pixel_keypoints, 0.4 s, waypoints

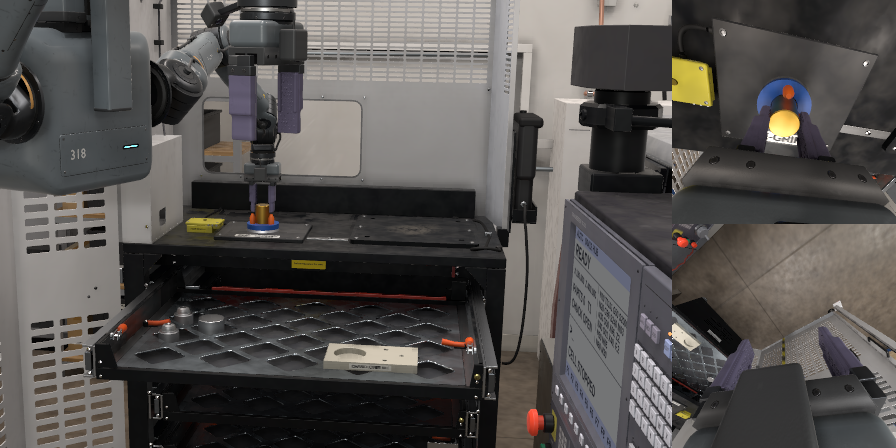R -82 -117 1046, -1 98 20, -45 17 -88, 94. L -200 -46 2388, -1 98 20, 99 4 -10, 39. Base. Camera 1726, 2 -98 -20

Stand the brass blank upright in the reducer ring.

R431201500 L426409501439474500414473501 B500500500
